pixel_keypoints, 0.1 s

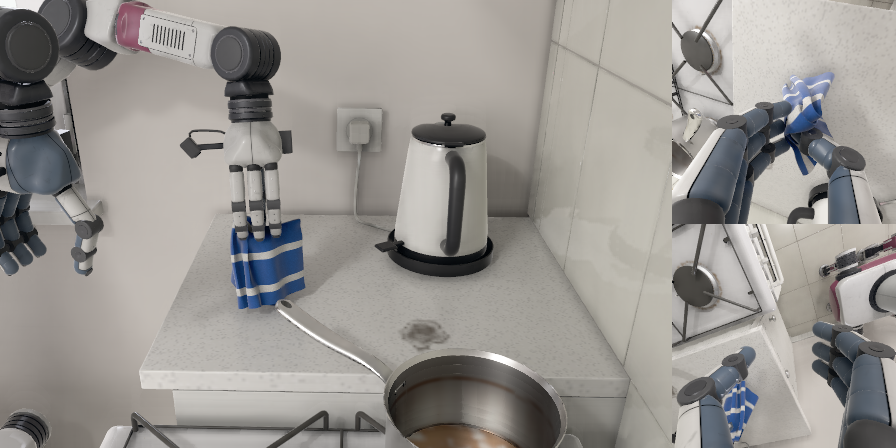R -320 36 721, 0 91 41, -96 -12 27, 60, tips 0 -40 145, 23 38 147, 0 38 147, -23 38 147. L -107 5 891, 5 99 16, -9 -16 98, 3, tips 0 15 145, 23 -2 145, 0 -6 148, -23 2 146. Camera 1416, 0 -91 -41

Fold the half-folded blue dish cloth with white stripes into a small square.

R196395500249553499186539501t500501500i500500500m500500500r500499500 L420375534423501514422502519t500494497i500500500m500506498r500501500
